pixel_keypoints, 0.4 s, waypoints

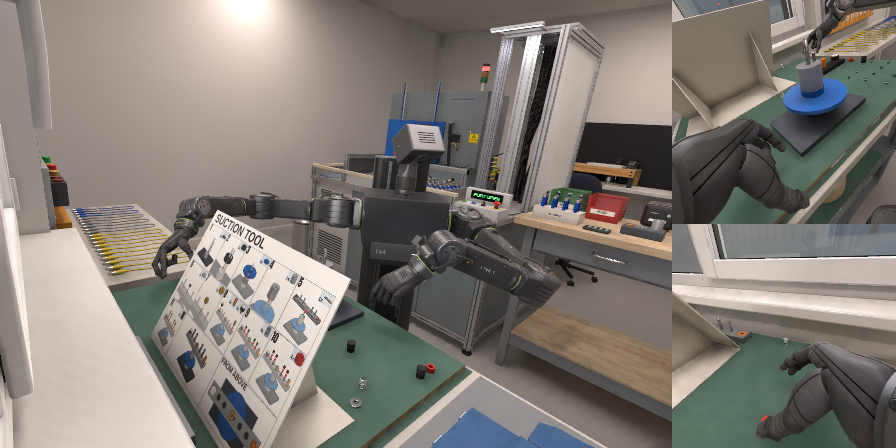R -411 120 914, 38 90 -23, -72 14 -68, 68, tips 12 0 105, 20 79 107, 5 81 106, -8 34 55, -18 33 50. L 119 189 869, -24 78 58, 89 -6 45, 38, tips 13 -5 105, 13 -73 105, 5 -37 62, -9 -34 55, -18 -32 50. Base. Camera 1273, 8 -96 -27

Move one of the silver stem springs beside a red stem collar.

R324511471337575432313578472t500520500i500486499m500482500r500500499l500500500 L563561499557609501535615497t500500500i499500500m500500500r500500500l500500500 B500500501
